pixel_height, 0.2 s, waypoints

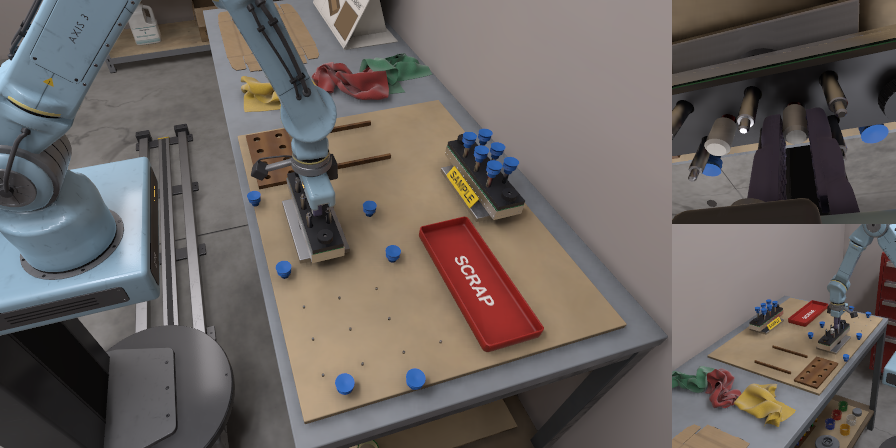R -51 582 604, 0 100 0, 28 0 -96, 15. Base. Camera 683, -1 73 69, 100 2 0

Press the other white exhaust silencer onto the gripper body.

R314201101500500500514 B500500500
